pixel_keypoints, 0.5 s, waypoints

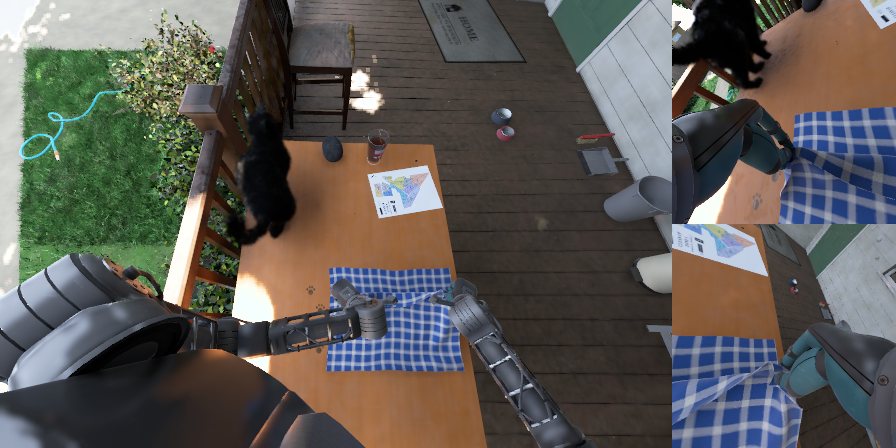R 371 237 789, 1 49 87, 59 -71 39, 0, tips 19 45 122, 22 56 127, 4 43 124, -13 47 122. L 32 239 791, -2 49 87, 59 71 -39, 0, tips 17 -47 120, 22 -58 127, 5 -36 119, -12 -47 122. Base. Camera 925, 0 -36 -93

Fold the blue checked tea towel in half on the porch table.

R623580551606599544609593543t503532480i496470485m502491494r500501500 L508581551508600544505594543t505472482i496532484m500501499r500500500
